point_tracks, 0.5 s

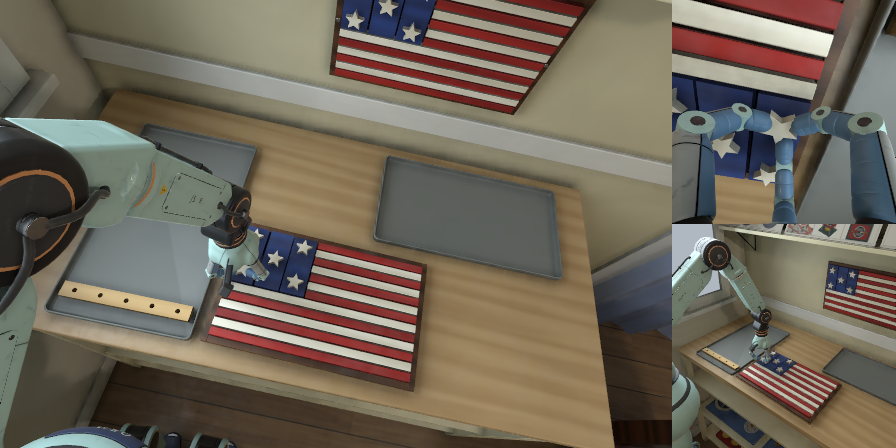R -197 93 804, -8 49 87, -86 -47 19, 19, tips 0 -21 133, 14 8 132, -14 8 132. Base. Camera 1647, 10 -46 -88
0: (231.8, 241.4, 0.700)
1: (248.3, 272.1, 0.800)
2: (233.0, 262.9, 0.807)
3: (0.000, -0.021, 0.133)
4: (0.014, 0.008, 0.132)
5: (-0.014, 0.008, 0.132)
base: (0.000, 0.000, 0.000)

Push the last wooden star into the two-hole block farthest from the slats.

0: (232.7, 242.5, 0.706)
1: (246.0, 271.1, 0.807)
2: (236.7, 265.4, 0.812)
3: (0.000, -0.016, 0.131)
4: (0.014, 0.004, 0.131)
5: (-0.013, 0.006, 0.131)
